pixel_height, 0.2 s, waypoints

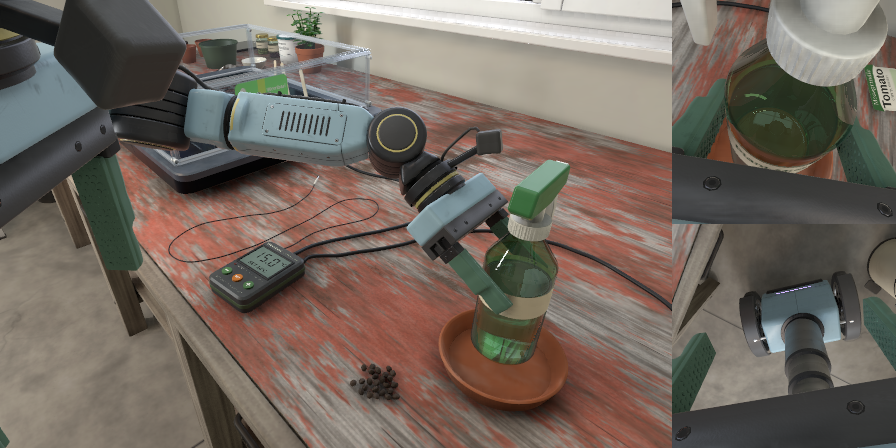R -141 158 164, 0 100 0, -9 0 -100, 110. L 189 326 387, 59 55 -59, -71 0 -70, 74. Camera 458, -2 54 84, 100 3 0

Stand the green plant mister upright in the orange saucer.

R059320301 L515280133500500500488
